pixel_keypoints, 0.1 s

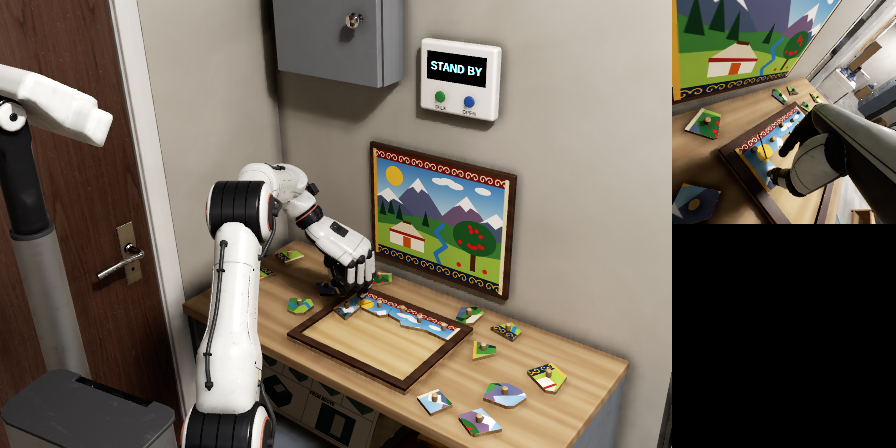R 36 153 1677, 6 89 44, 93 11 -34, 10, tips 22 44 177, 22 88 178, 9 62 101, -14 57 92, -31 56 81. Base. Camera 952, -5 -89 -45

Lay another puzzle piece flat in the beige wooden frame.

R527529485522597485538600485t500500500i500501500m500500503r500500502l500500502 B500500500
